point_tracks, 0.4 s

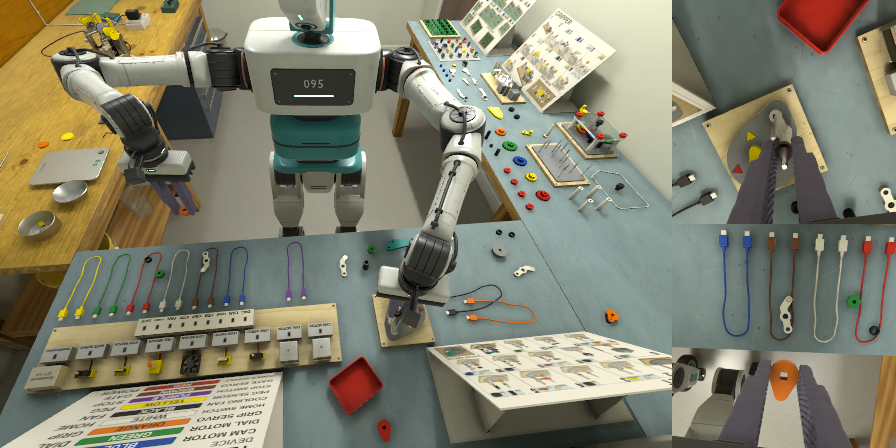R -373 -38 740, -2 59 81, -100 -2 -1, 28. L 142 202 695, -2 59 81, -99 -14 7, 16. Base. Camera 782, 2 -59 -81
0: (161.3, 172.3, 0.643)
1: (192.7, 207.9, 0.741)
2: (173.2, 207.5, 0.740)
10: (408.3, 289.7, 0.598)
11: (388.9, 309.6, 0.696)
12: (404.7, 312.2, 0.694)
base: (0.000, 0.000, 0.000)

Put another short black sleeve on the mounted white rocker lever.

0: (161.3, 172.5, 0.643)
1: (187.3, 207.9, 0.741)
2: (178.8, 207.8, 0.740)
10: (402.8, 299.9, 0.641)
11: (388.6, 317.9, 0.739)
12: (396.8, 319.2, 0.738)
